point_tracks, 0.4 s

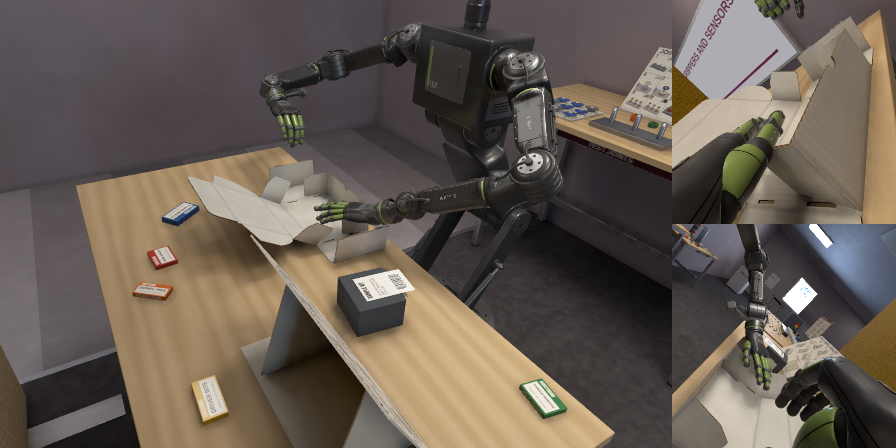R -125 -252 1442, 14 99 6, 45 0 -89, 39, tips 15 20 124, 21 74 126, 4 74 125, -13 75 122, -27 77 109. L 31 26 1298, -38 70 61, 81 56 -14, 29, tips 57 -104 72, 27 -143 97, 4 -154 102, -15 -131 110, -35 -113 96. Base. Camera 729, 3 -85 -53
0: (288.7, 101.5, 1.434)
1: (290.8, 142.3, 1.468)
2: (297.9, 139.3, 1.416)
3: (0.015, 0.020, 0.124)
4: (0.021, 0.074, 0.126)
5: (0.004, 0.074, 0.125)
6: (-0.013, 0.075, 0.122)
7: (-0.027, 0.077, 0.109)
10: (364.3, 200.7, 1.225)
11: (353.4, 237.4, 1.295)
12: (338.9, 227.3, 1.302)
13: (0.057, -0.104, 0.072)
14: (0.027, -0.143, 0.097)
15: (0.004, -0.154, 0.102)
16: (-0.015, -0.131, 0.110)
17: (-0.035, -0.113, 0.096)
base: (0.000, 0.000, 0.000)

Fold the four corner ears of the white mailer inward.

0: (291.8, 104.0, 1.385)
1: (286.5, 144.7, 1.431)
2: (293.3, 145.8, 1.387)
3: (0.015, 0.024, 0.124)
4: (0.021, 0.070, 0.125)
5: (0.004, 0.071, 0.125)
6: (-0.013, 0.072, 0.122)
7: (-0.027, 0.074, 0.110)
10: (366.2, 205.2, 1.237)
11: (352.8, 242.9, 1.297)
12: (338.3, 231.9, 1.305)
13: (0.057, -0.103, 0.075)
16: (-0.016, -0.131, 0.110)
17: (-0.035, -0.113, 0.097)
